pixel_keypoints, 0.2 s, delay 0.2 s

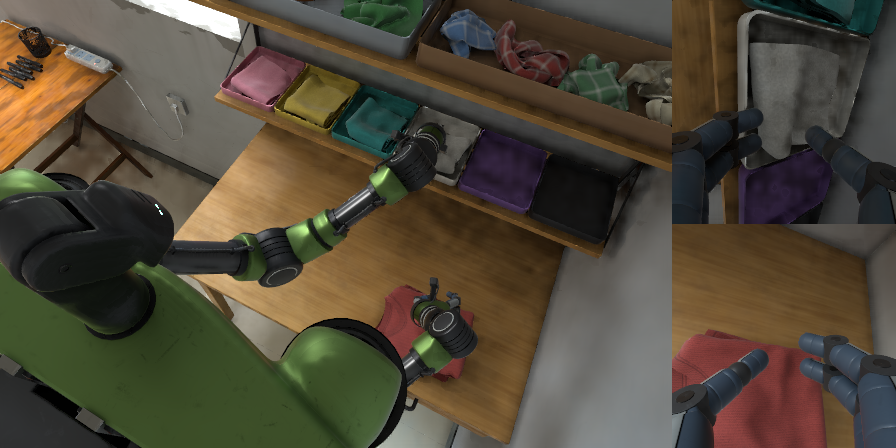R 268 191 1103, 42 -13 90, 91 4 -42, 24, tips 0 -21 146, 12 20 146, -12 20 146. L 233 -179 1061, 25 -1 97, 37 -92 -11, 34, tips 0 26 146, 12 -25 147, -12 -25 146. Base. Camera 2017, 1 -50 -86

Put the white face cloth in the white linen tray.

R592632500592608501613611498t500500500i500501500m500500500 L591378488596377490588404489t500500500i500500500m500500500 B500500500
